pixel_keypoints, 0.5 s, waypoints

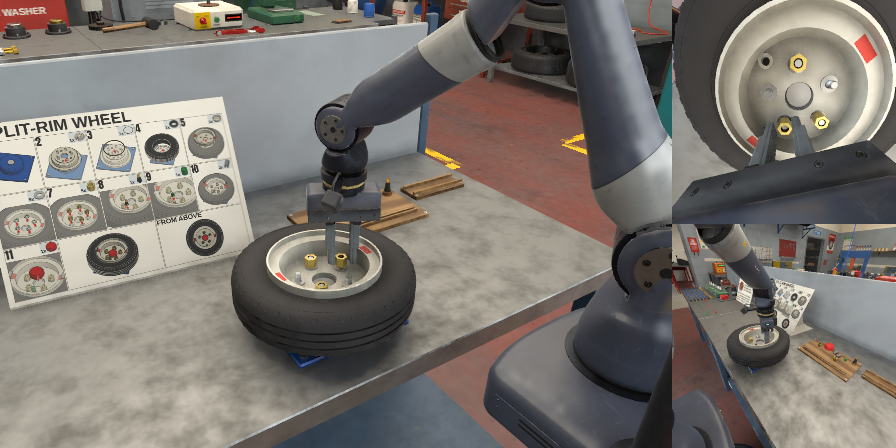R 9 50 917, -2 88 48, -100 3 -9, 23. Base. Camera 573, 2 -88 -48

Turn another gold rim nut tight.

R505445500513542504496547497
